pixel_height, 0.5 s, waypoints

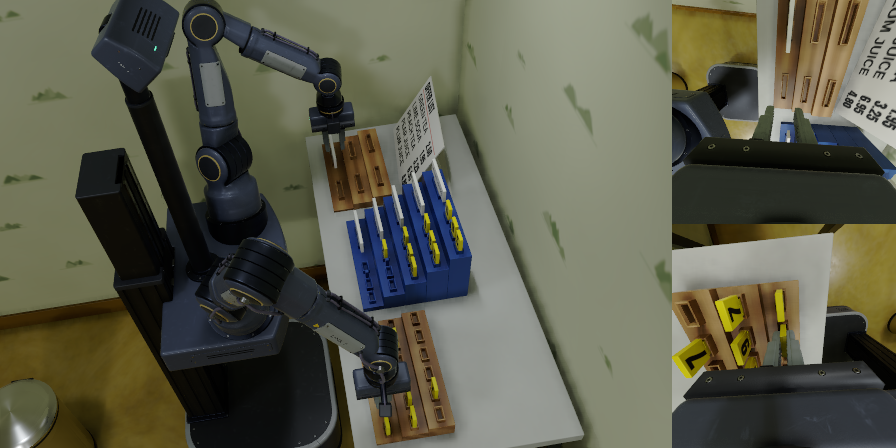R -7 1318 634, -1 100 0, -99 -1 -14, 7. L -100 1186 1305, 0 100 0, 99 0 13, 28. Base. Camera 1370, -6 75 65, 100 8 0

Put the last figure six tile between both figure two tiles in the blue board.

R384366112500501499493 L334144184500499499500 B500500500
